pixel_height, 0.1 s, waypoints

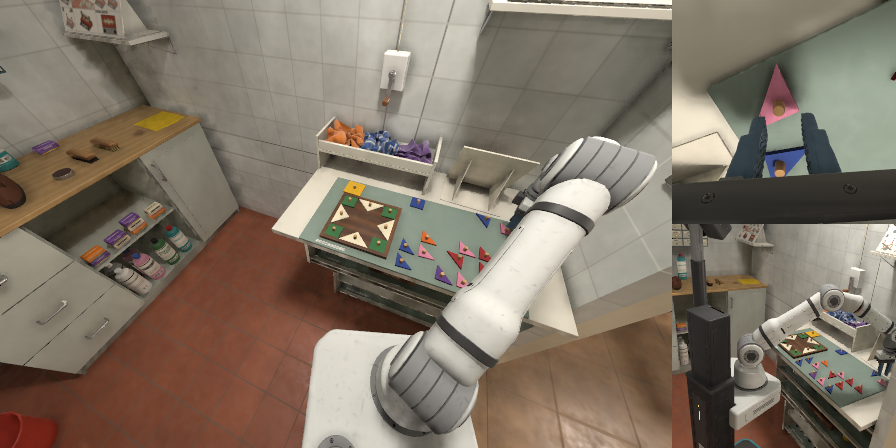R 621 597 513, 0 100 0, -67 0 -74, 29. Base. Camera 662, 0 76 65, 100 0 0

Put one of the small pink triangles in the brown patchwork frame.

R513222062500500499500 B500500499
